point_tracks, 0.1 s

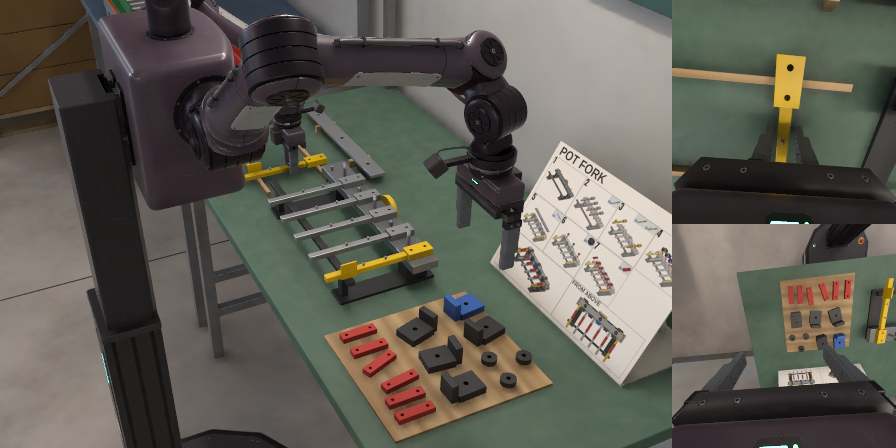R 222 23 1265, 2 84 55, -40 -50 77, 110. L -115 -149 2177, 3 84 55, 41 49 -77, 27. Base. Camera 1084, -3 -84 -55
0: (489.6, 168.6, 1.200)
1: (507.5, 261.4, 1.215)
2: (461.1, 217.1, 1.316)
10: (287.5, 123.2, 2.111)
11: (293.6, 169.1, 2.159)
12: (286.9, 161.2, 2.195)
base: (0.000, 0.000, 0.000)

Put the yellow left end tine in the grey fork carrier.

0: (489.4, 168.6, 1.199)
1: (507.5, 261.5, 1.215)
2: (461.0, 217.2, 1.315)
10: (287.5, 123.2, 2.111)
11: (291.7, 166.8, 2.170)
12: (288.8, 163.4, 2.185)
